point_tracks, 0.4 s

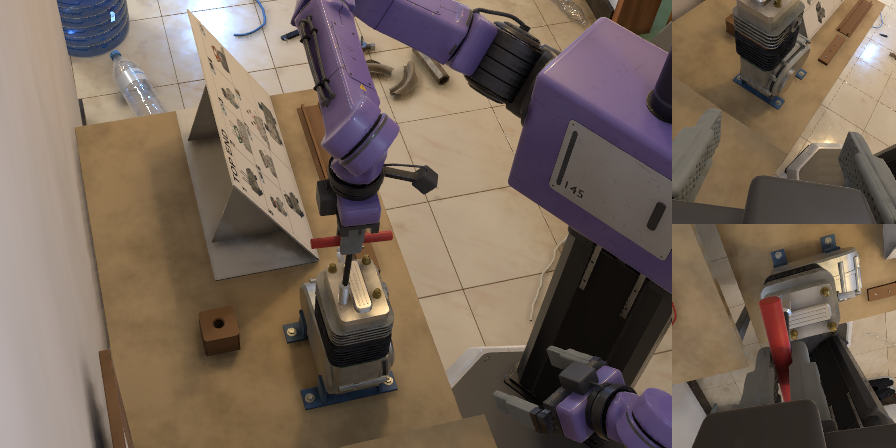R 18 20 1411, -5 59 80, -18 -80 57, 13. L 257 205 1392, -56 -15 82, 75 -51 42, 94. Base. Camera 1592, 5 -59 -80
0: (354.2, 181.8, 1.314)
1: (350.7, 248.1, 1.401)
2: (346.0, 227.8, 1.420)
10: (599.7, 405.5, 1.294)
11: (559.0, 354.6, 1.416)
12: (500.4, 403.9, 1.368)
base: (0.000, 0.000, 0.000)

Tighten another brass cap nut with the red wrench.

0: (353.7, 179.5, 1.315)
1: (340.7, 242.5, 1.405)
2: (356.4, 229.2, 1.419)
10: (600.0, 405.3, 1.294)
11: (559.2, 354.4, 1.416)
12: (500.6, 403.7, 1.368)
